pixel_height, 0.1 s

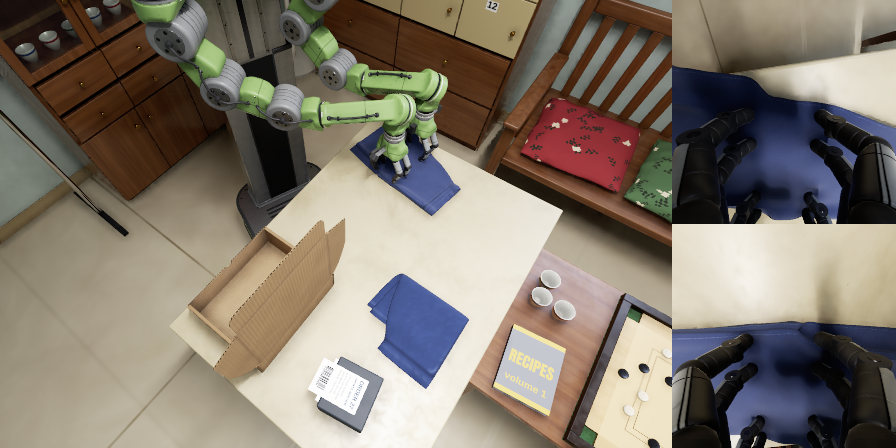R 147 976 782, 0 100 0, -68 0 73, 62, tips 18 -39 147, 18 39 147, -18 39 147, -18 -39 147. L 242 976 871, 0 100 0, 68 0 -73, 62, tips 18 39 147, 18 -39 147, -18 -39 147, -18 38 147. Base. Camera 995, -2 86 51, 100 2 0

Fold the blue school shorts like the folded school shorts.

R388170014500500500501t500500500i500500501m500500500r500500500 L414148014t500500500i500500500m500500500r500500500 B500500500
